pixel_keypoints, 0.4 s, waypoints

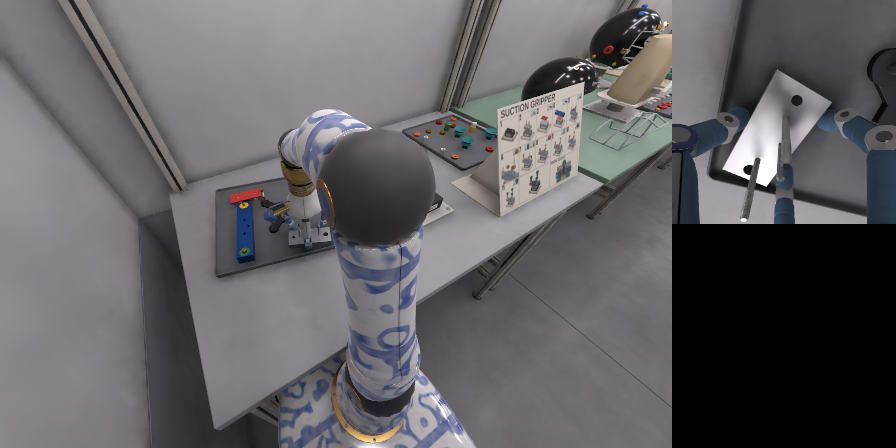R -77 22 677, 0 69 73, -14 -72 68, 65, tips 0 -42 147, 34 21 147, -34 20 147. Base. Head -30 47. Camera 532, 0 -68 -73

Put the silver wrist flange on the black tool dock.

R467461500471518526471504475t500525492i477484491m523484491 B500500500
